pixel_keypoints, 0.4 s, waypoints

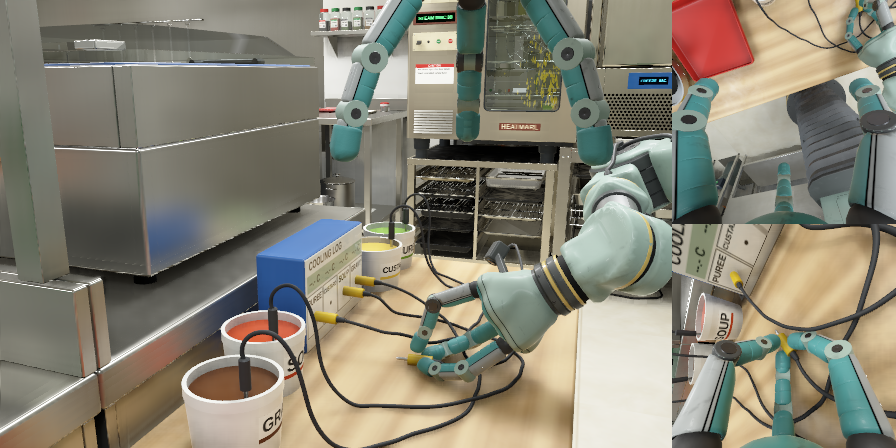R 105 148 698, -77 51 37, 56 83 4, 11, tips 0 -13 145, 13 6 145, -13 6 145. L 85 -58 398, 1 97 24, 22 -23 95, 142, tips 0 82 147, 71 -41 147, -71 -41 147. Camera 328, -1 -97 -24

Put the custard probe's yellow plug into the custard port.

R683619500581670500600713500t500523486i469484475m531484475 L635104501630350500626387501
